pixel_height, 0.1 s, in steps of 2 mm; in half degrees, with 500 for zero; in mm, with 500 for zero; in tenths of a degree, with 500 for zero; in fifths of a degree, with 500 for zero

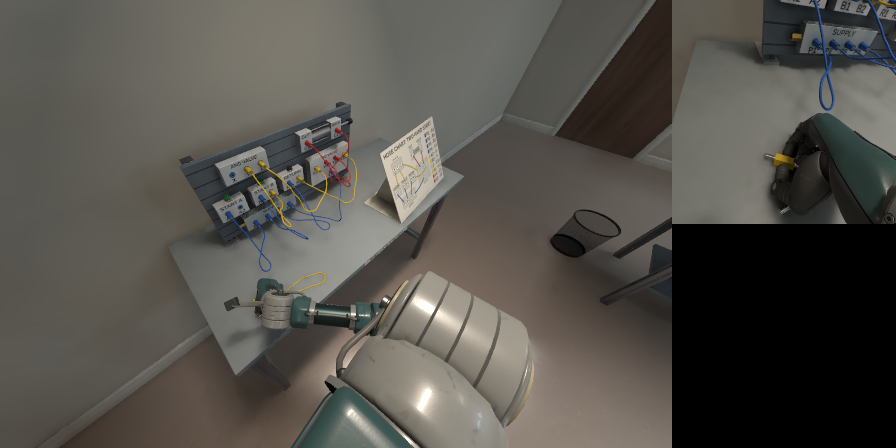R -248 695 293, -43 90 -6, -13 0 99, 2, tips 18 33 106, 18 58 107, 6 43 71, -10 40 63, -21 39 57. Base. Head -51 48. Camera 1451, 0 74 67, 100 0 0

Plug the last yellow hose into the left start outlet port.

R257301377500500500498t501509496i502490495m500500497r500500498l501501498 B500500500
